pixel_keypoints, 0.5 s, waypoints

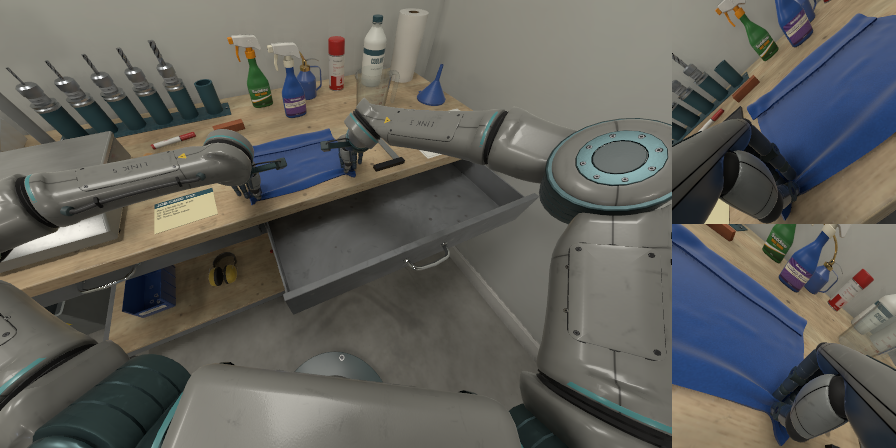R 29 -165 664, 0 59 81, -20 -79 58, 0, tips 15 43 121, 21 57 121, 4 53 123, -12 49 120, -28 51 107. L -211 -84 604, 0 58 81, 38 75 -54, 0, tips 15 -38 122, 21 -53 121, 4 -49 123, -12 -47 119, -28 -50 106. Camera 610, 0 -59 -81

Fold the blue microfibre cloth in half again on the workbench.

R509337453508400466507393465t507541471i498476489m502485492r500499500l501499500 L400374446417437461415429460t507457471i498523489m502515491r500500500
